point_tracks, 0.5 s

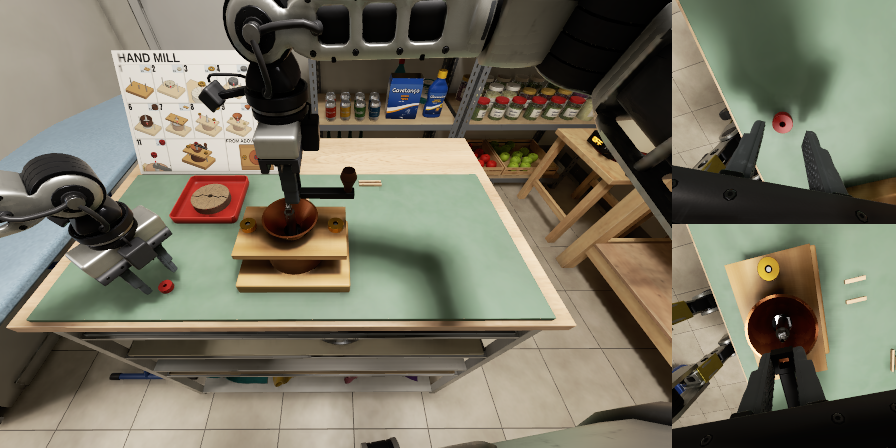R -66 -53 404, 0 66 75, 0 -75 66, 21. L -317 92 465, 0 66 75, 51 -65 57, 40. Base. Head -8 49. Camera 473, 0 -65 -76
0: (279.6, 112.3, 0.313)
1: (290.5, 197.4, 0.390)
2: (293.2, 179.7, 0.417)
10: (112.8, 232.3, 0.374)
11: (170.7, 262.4, 0.482)
12: (140.2, 288.4, 0.448)
base: (0.000, 0.000, 0.000)
head: (-0.139, 0.857)

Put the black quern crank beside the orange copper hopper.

0: (275.4, 116.1, 0.318)
1: (287.4, 197.3, 0.398)
2: (289.6, 183.8, 0.418)
10: (113.9, 234.0, 0.377)
11: (170.9, 263.6, 0.484)
12: (140.9, 289.7, 0.450)
